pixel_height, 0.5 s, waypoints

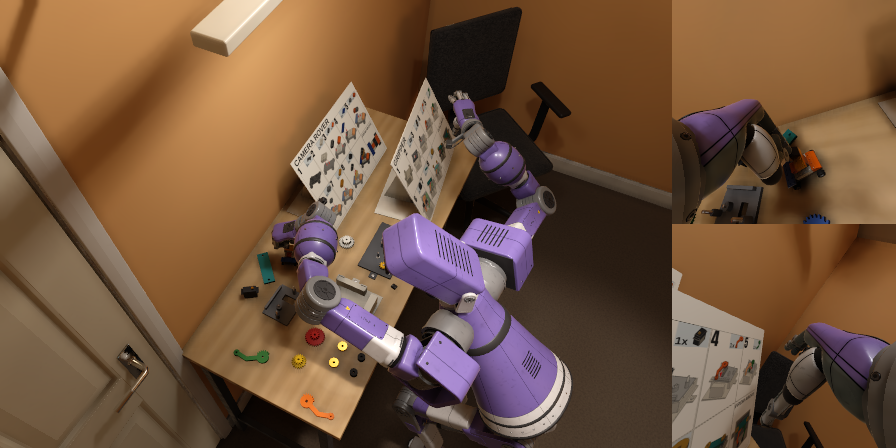R 366 1256 1329, -7 77 64, -8 -64 76, 96, tips 15 -12 123, 21 106 124, 4 106 125, -13 107 122. L -182 1417 931, -7 100 2, 99 8 -10, 0, tips 21 -44 81, 17 -47 124, 6 -43 74, -10 -40 66. Base. Camera 1495, -1 82 58, 100 2 0

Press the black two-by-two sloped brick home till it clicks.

R452114239500500500500t500500500i500500500m500500500r500500500 L285244077498501498500t500499500i499499500m500500500r500500501 B500500500
